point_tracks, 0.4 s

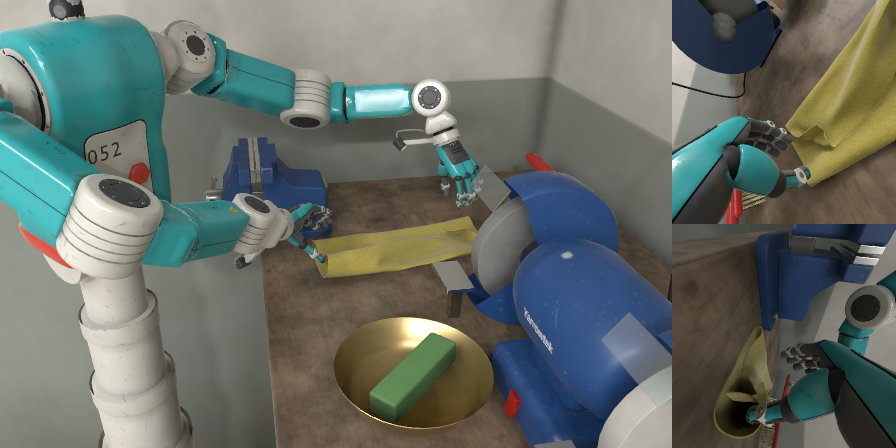R -24 27 882, 69 53 49, 0 -68 73, 56, tips 10 -1 83, 14 64 83, 3 66 83, -8 64 80, -19 66 69. L 193 -43 961, 9 79 61, -45 -51 73, 26, tips 10 -13 82, 14 -49 83, 3 -49 82, -9 -49 80, -18 -50 72. Camera 492, 0 -88 -48
0: (259.2, 196.2, 0.823)
1: (318.7, 259.2, 0.853)
2: (319.8, 223.4, 0.910)
3: (0.010, -0.001, 0.083)
4: (0.014, 0.064, 0.083)
5: (0.003, 0.066, 0.083)
6: (-0.008, 0.064, 0.080)
7: (-0.019, 0.066, 0.069)
10: (455.0, 131.5, 0.888)
11: (444.5, 189.8, 0.978)
12: (461.5, 203.3, 0.944)
13: (0.010, -0.013, 0.082)
14: (0.014, -0.049, 0.083)
15: (0.003, -0.049, 0.082)
16: (-0.009, -0.049, 0.080)
17: (-0.018, -0.050, 0.072)

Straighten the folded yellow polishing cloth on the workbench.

0: (267.6, 203.3, 0.823)
1: (326.9, 262.8, 0.859)
2: (327.4, 232.8, 0.906)
3: (0.010, 0.006, 0.082)
4: (0.014, 0.056, 0.083)
5: (0.003, 0.058, 0.083)
6: (-0.008, 0.056, 0.080)
7: (-0.019, 0.061, 0.072)
10: (454.9, 131.6, 0.888)
11: (444.3, 189.8, 0.978)
12: (461.5, 203.4, 0.944)
15: (0.003, -0.049, 0.083)
17: (-0.018, -0.051, 0.072)
